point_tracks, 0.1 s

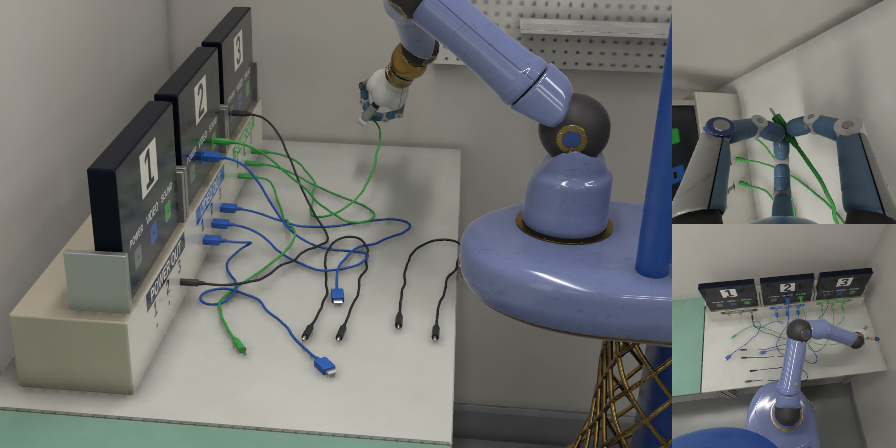R 67 -226 2199, -38 46 81, 43 86 -29, 6, tips 0 -8 127, 11 5 132, -12 4 131. Base. Camera 1645, 1 -91 -42
0: (390.5, 84.2, 2.102)
1: (364.0, 111.1, 2.203)
2: (369.5, 121.4, 2.195)
3: (0.000, -0.008, 0.127)
4: (0.011, 0.005, 0.132)
5: (-0.012, 0.004, 0.131)
base: (0.000, 0.000, 0.000)

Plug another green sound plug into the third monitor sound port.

0: (377.0, 78.4, 2.112)
1: (345.6, 106.6, 2.204)
2: (350.5, 114.3, 2.200)
3: (0.000, -0.008, 0.129)
4: (-0.009, -0.002, 0.114)
5: (0.009, 0.000, 0.114)
